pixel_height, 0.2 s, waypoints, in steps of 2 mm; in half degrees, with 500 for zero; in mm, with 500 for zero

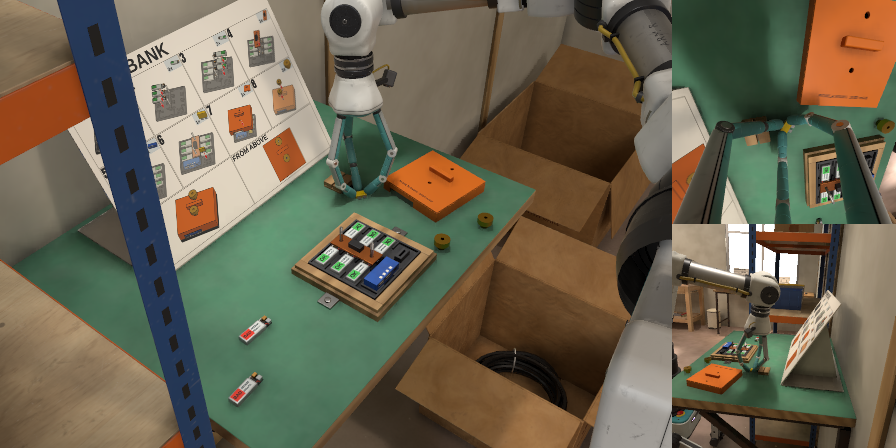R 34 722 905, 5 98 -17, 27 -17 -95, 11, tips 0 -8 197, 13 4 198, -13 5 198. Camera 1582, 0 66 75, 100 1 0

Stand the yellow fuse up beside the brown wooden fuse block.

R359186432501500500489t500499500i491498498m508498498
